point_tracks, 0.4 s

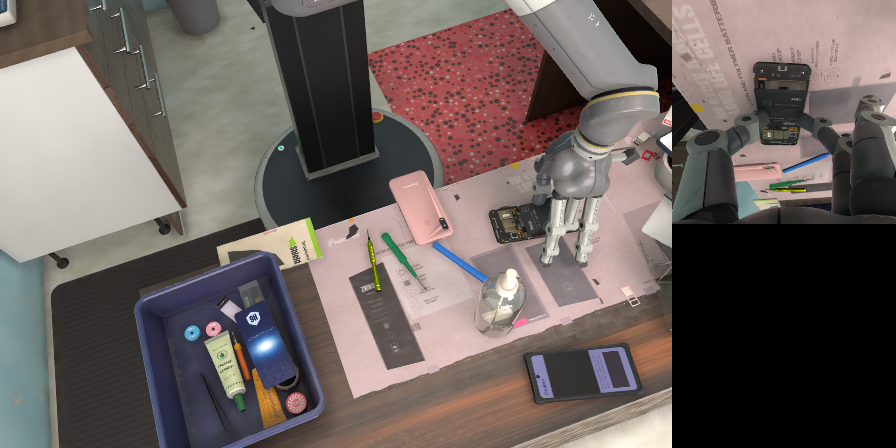R 378 -24 1002, -6 55 83, 13 83 -54, 37, tips 0 -33 176, 30 102 174, 0 27 178, -30 94 177. Camera 930, -11 -50 -86
0: (573.3, 167.3, 0.902)
1: (540.2, 196.8, 1.017)
2: (550.6, 222.6, 0.986)
3: (0.000, -0.033, 0.176)
4: (0.030, 0.102, 0.174)
5: (0.000, 0.027, 0.178)
6: (-0.030, 0.094, 0.177)

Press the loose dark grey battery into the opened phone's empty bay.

0: (570.1, 167.2, 0.903)
1: (538.9, 200.2, 1.014)
2: (546.4, 218.9, 0.992)
3: (0.000, -0.025, 0.174)
4: (0.030, 0.108, 0.170)
5: (0.000, 0.016, 0.174)
